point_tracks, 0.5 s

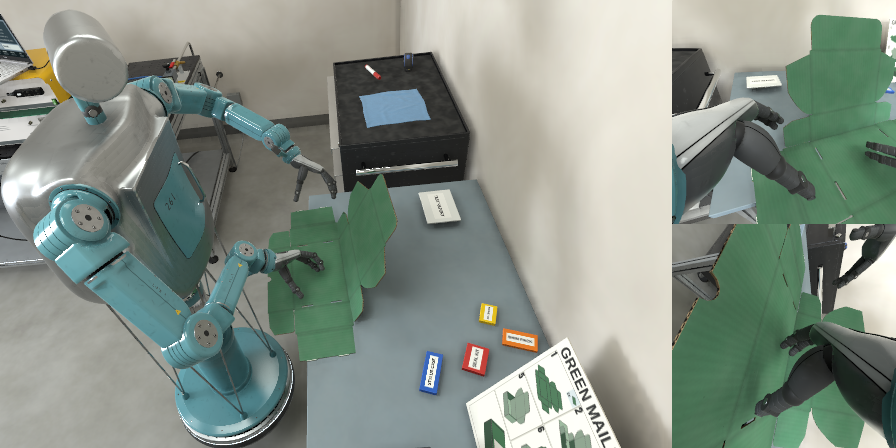R -75 161 1218, 66 71 26, 46 -65 60, 89, tips 16 -6 124, 26 99 125, 4 99 125. L -66 -86 1342, 9 100 4, -99 9 -8, 96, tips 15 12 123, 21 -106 124, 4 -106 125. Base. Camera 988, -9 -71 -70
0: (279.5, 250.3, 1.187)
1: (298.6, 293.8, 1.186)
2: (317.9, 265.8, 1.251)
3: (0.016, -0.006, 0.124)
4: (0.026, 0.099, 0.125)
5: (0.004, 0.099, 0.125)
10: (310.5, 157.3, 1.337)
11: (295.5, 197.2, 1.337)
12: (332.3, 194.0, 1.347)
13: (0.015, 0.012, 0.123)
14: (0.021, -0.106, 0.124)
15: (0.004, -0.106, 0.125)
base: (0.000, 0.000, 0.000)

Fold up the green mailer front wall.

0: (281.8, 249.6, 1.178)
1: (305.2, 288.4, 1.191)
2: (316.6, 267.3, 1.243)
3: (0.015, 0.011, 0.124)
4: (0.021, 0.083, 0.126)
5: (0.004, 0.084, 0.125)
10: (312.2, 156.1, 1.316)
11: (299.5, 194.1, 1.354)
12: (327.0, 194.5, 1.344)
13: (0.015, -0.007, 0.124)
14: (0.021, -0.085, 0.125)
15: (0.004, -0.089, 0.125)
